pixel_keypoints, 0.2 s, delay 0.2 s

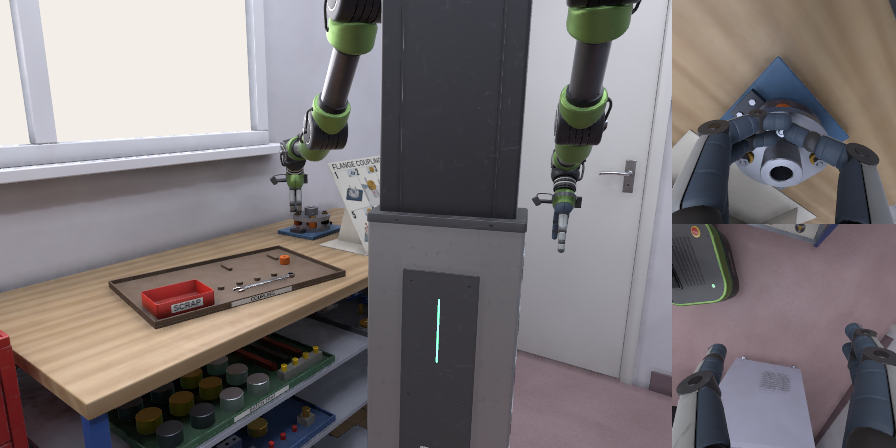R 651 49 1474, 1 97 23, 35 -22 91, 126, tips 0 -75 146, 12 74 147, -12 74 147. L -138 -40 1757, 1 97 23, -7 -23 97, 0, tips 0 8 128, 12 -2 127, -12 -13 131. Base. Camera 436, -1 -97 -23

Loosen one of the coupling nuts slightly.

R725463500722533500720515500 L459431500459480503459483497t500505500i500495500m500495500
